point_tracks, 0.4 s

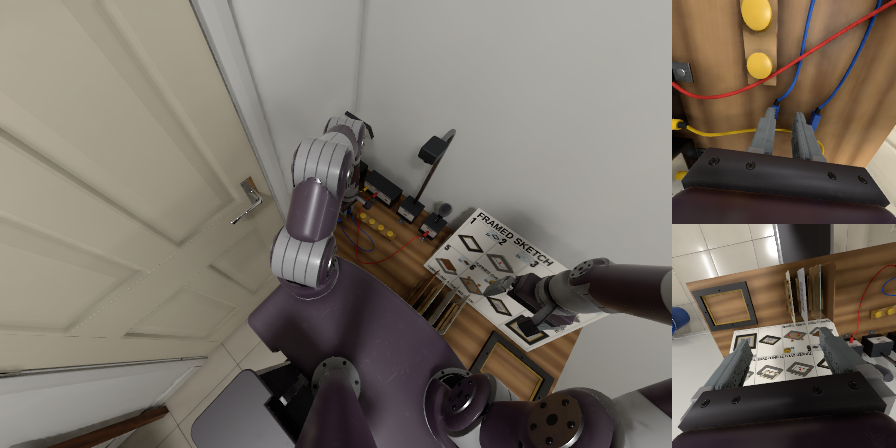R 403 191 569, 0 45 89, -74 -60 30, 94. L 44 -54 1027, 0 44 90, -73 62 -30, 26. Base. Camera 928, 0 -44 -90
0: (549.9, 296.2, 0.461)
1: (533.6, 323.4, 0.552)
2: (486.6, 288.7, 0.586)
10: (346.7, 194.3, 0.920)
11: (341.6, 213.3, 1.020)
12: (349.4, 206.7, 1.034)
base: (0.000, 0.000, 0.000)

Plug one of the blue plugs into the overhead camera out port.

0: (550.0, 296.3, 0.461)
1: (533.5, 323.4, 0.552)
2: (486.6, 288.7, 0.586)
10: (346.6, 194.5, 0.922)
11: (341.5, 213.4, 1.023)
12: (349.3, 206.8, 1.037)
